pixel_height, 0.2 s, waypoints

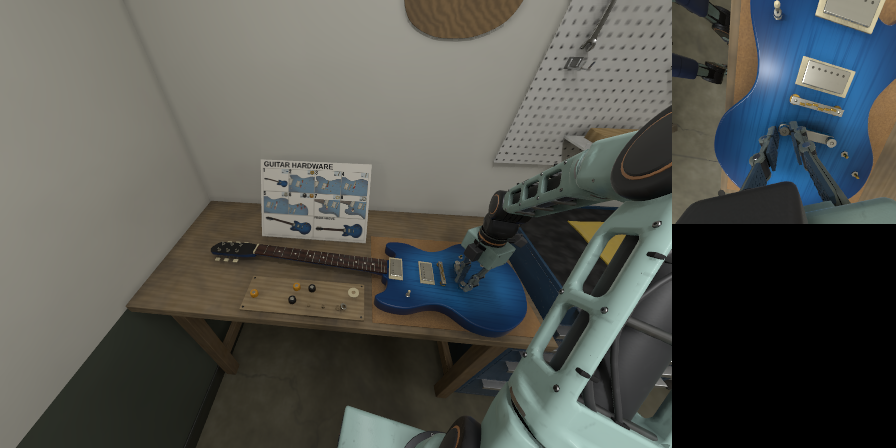R 385 601 412, 0 100 0, -35 0 94, 21. Base. Head 15 42. Camera 687, 0 67 74, 100 0 0

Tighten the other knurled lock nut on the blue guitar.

R464280087500454501500 B500500500
